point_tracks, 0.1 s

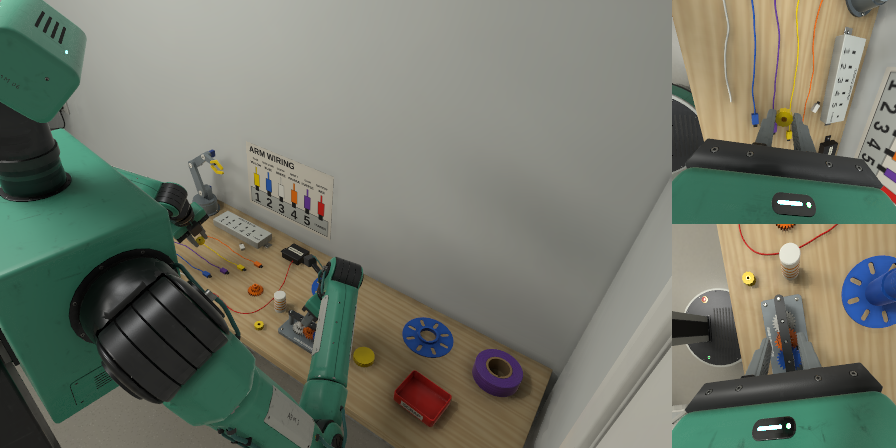R -62 239 1171, -38 59 71, 58 -45 68, 38. L -414 46 1370, 11 53 84, 66 -67 34, 25. Base. Camera 970, 5 -81 -59
0: (328.0, 293.1, 1.085)
1: (304.0, 322.0, 1.151)
2: (317.9, 308.8, 1.191)
10: (182.8, 216.7, 1.269)
11: (203.8, 233.1, 1.378)
12: (192.6, 243.2, 1.362)
base: (0.000, 0.000, 0.000)

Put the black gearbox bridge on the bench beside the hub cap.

0: (328.3, 297.4, 1.095)
1: (304.0, 325.6, 1.161)
2: (317.8, 312.4, 1.200)
10: (182.8, 216.7, 1.269)
11: (202.3, 234.5, 1.375)
12: (194.2, 241.8, 1.364)
